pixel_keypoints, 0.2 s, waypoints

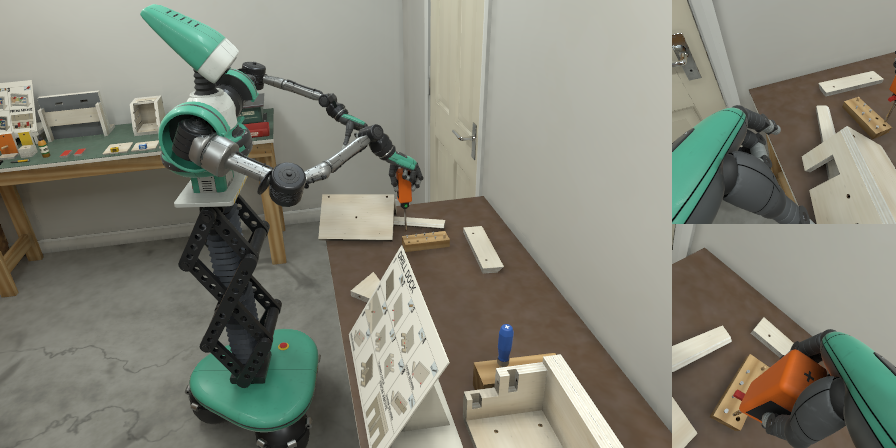R 224 -120 1760, 9 88 47, 99 -13 6, 36, tips 15 19 124, 24 69 125, 6 69 125, -10 43 56, -22 42 51. L 87 -287 2036, 7 99 -11, -100 8 4, 71, tips 15 12 123, 16 -105 124, 6 -43 74, -10 -40 66, -21 -39 59. Base. Camera 971, -8 -88 -48

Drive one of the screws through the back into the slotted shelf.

R567394501562448501574444501t503537488i498482494m500482492r500499501l500500500 L520338500511385500532382500t500500501i500499500m500500500r500500499l500500500 B500500500
